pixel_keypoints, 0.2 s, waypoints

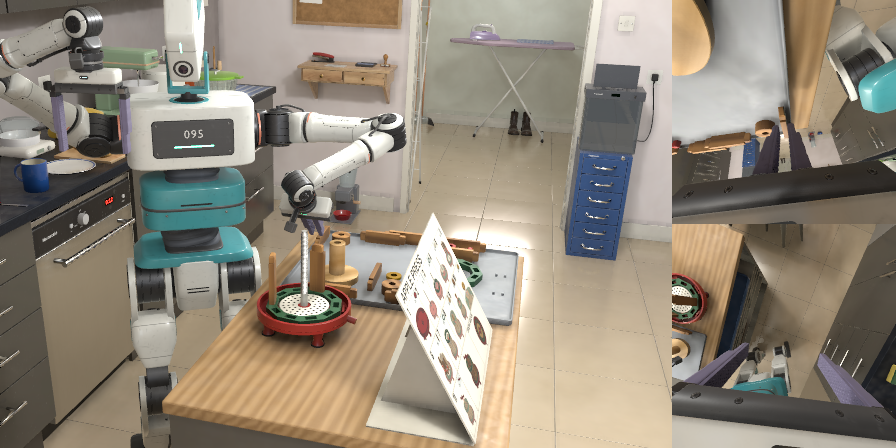R -521 -168 1598, -2 94 35, -100 -4 6, 128. L -53 16 2022, 16 42 89, -97 -11 22, 15. Base. Camera 1679, 2 -94 -35

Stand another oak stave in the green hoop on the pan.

L471485501474513501486515501
